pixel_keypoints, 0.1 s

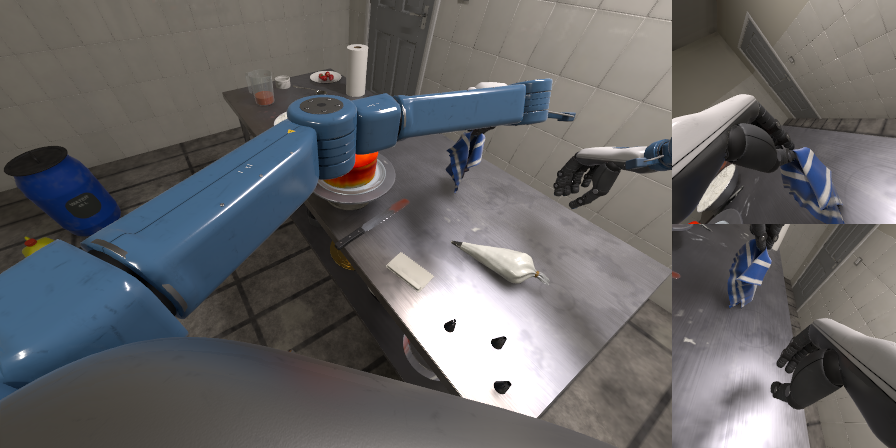R 662 -78 752, 1 66 75, -11 -74 66, 30, tips 22 41 176, 30 93 178, 6 92 178, -17 93 173, -39 96 155. L 433 -295 813, 5 29 96, -8 96 -28, 0, tips 21 -57 177, 30 -75 179, 6 -71 179, -18 -70 173, -39 -73 155. Camera 650, 0 -67 -75

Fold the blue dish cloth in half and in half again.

R762404500738468496724448504t500500500i500500500m500500500r500500500l500500500 L660312500t502480493i499511496m500506497l500500500
